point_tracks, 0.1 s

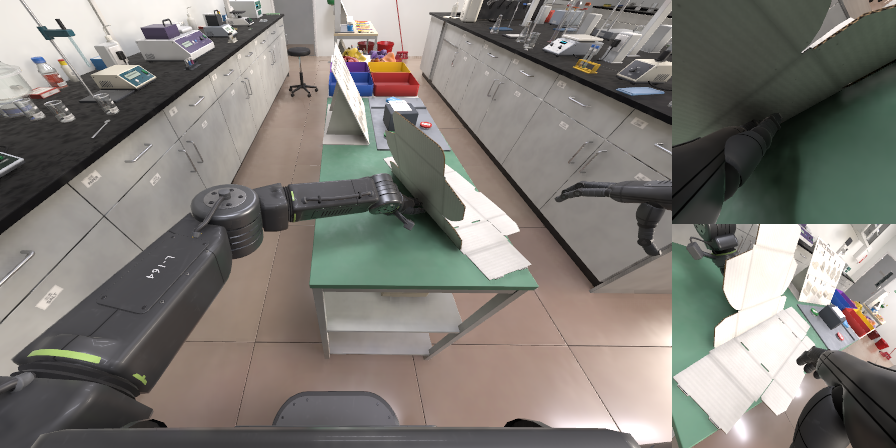R 476 4 409, 1 67 74, -42 -67 61, 81, tips 13 -31 89, 18 110 89, 3 111 91, -11 111 88, -26 105 71. L 185 -5 645, 7 61 79, -71 58 -39, 25, tips 46 -87 63, 22 -120 81, 4 -129 85, -15 -119 85, -33 -103 71. Base. Head 0 48. Camera 1271, 0 -67 -75
0: (667.1, 169.6, 0.321)
1: (629.0, 245.4, 0.379)
2: (566.5, 208.0, 0.440)
3: (0.013, -0.031, 0.089)
4: (0.018, 0.110, 0.089)
5: (0.003, 0.111, 0.091)
6: (-0.011, 0.111, 0.088)
7: (-0.026, 0.105, 0.071)
10: (406.6, 191.1, 0.550)
11: (394.3, 225.9, 0.636)
12: (403.8, 216.7, 0.654)
13: (0.046, -0.087, 0.063)
14: (0.022, -0.120, 0.081)
15: (0.004, -0.129, 0.085)
16: (-0.015, -0.119, 0.085)
17: (-0.033, -0.103, 0.071)
base: (0.000, 0.000, 0.000)
head: (-0.001, 0.839)

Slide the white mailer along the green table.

0: (667.3, 169.5, 0.320)
1: (629.1, 245.3, 0.379)
2: (566.5, 207.9, 0.440)
4: (0.018, 0.110, 0.090)
6: (-0.011, 0.111, 0.087)
7: (-0.026, 0.105, 0.069)
10: (416.6, 191.8, 0.548)
11: (403.0, 226.4, 0.634)
12: (412.2, 217.3, 0.651)
13: (0.047, -0.087, 0.063)
14: (0.023, -0.121, 0.081)
15: (0.004, -0.131, 0.084)
16: (-0.015, -0.120, 0.083)
17: (-0.033, -0.103, 0.072)
head: (-0.003, 0.839)
